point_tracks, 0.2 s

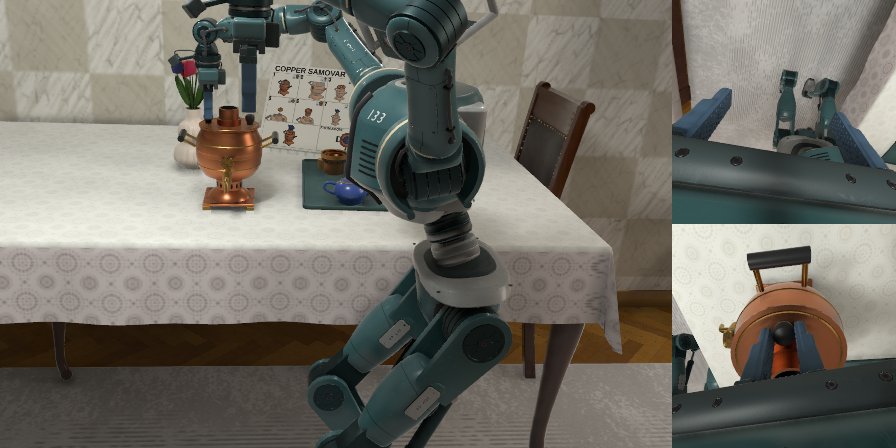R -333 -289 1881, -5 93 37, -20 -38 90, 24. L -135 -200 1128, -5 93 37, -10 -37 92, 110. Base. Camera 1466, 5 -93 -37
0: (206.5, 65.7, 1.836)
1: (207.7, 114.1, 1.861)
2: (206.9, 110.1, 1.901)
10: (248.7, 15.5, 1.084)
11: (249.0, 86.8, 1.188)
12: (247.8, 104.0, 1.068)
base: (0.000, 0.000, 0.000)

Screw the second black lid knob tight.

0: (206.2, 66.1, 1.837)
1: (205.2, 114.3, 1.862)
2: (209.3, 110.7, 1.901)
10: (248.7, 15.4, 1.084)
11: (249.0, 86.7, 1.188)
12: (247.8, 103.9, 1.068)
